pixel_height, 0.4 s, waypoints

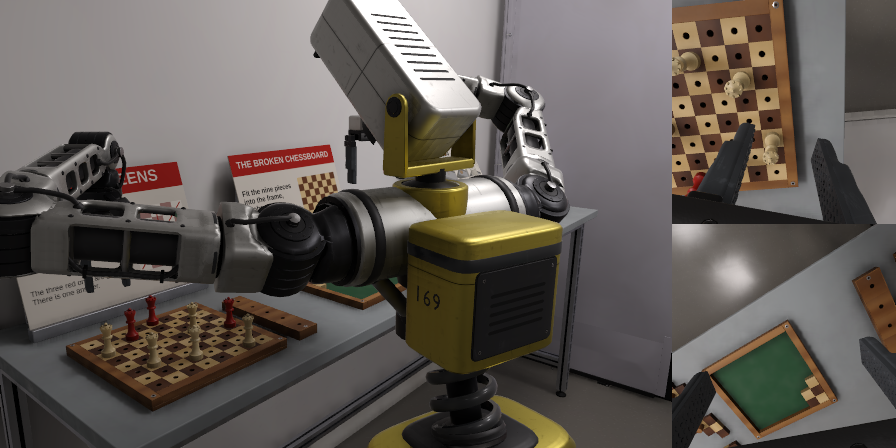R 84 174 1146, 0 100 0, -86 0 -51, 110. L -369 303 864, 0 100 1, -86 1 -51, 44. Base. Camera 488, 0 23 97, 100 0 0

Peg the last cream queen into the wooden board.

done
